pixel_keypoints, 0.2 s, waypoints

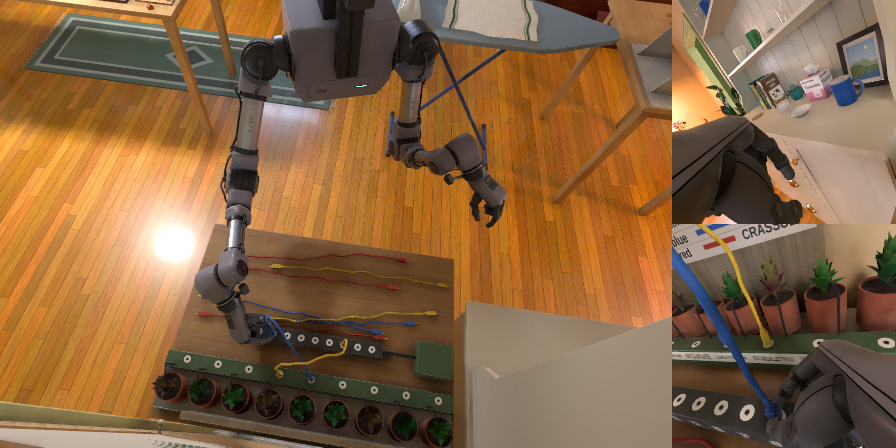R -184 303 1095, 71 31 64, -15 95 -29, 1, tips 16 34 124, 21 56 125, 5 45 63, -12 43 56, -28 40 51. L 430 -11 1142, 9 73 68, -75 -41 53, 10, tips 15 -28 124, 22 -64 125, 5 -43 74, -11 -40 66, -27 -38 59. Base. Camera 1158, 3 -48 -87

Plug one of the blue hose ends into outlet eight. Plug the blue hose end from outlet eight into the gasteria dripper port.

R397650504435651505433667503t500499500i500500500m500500500r500500500l500500500 L653443500640489502652496498t500500500i500500500m500500500r500500500l500500500 B500500500
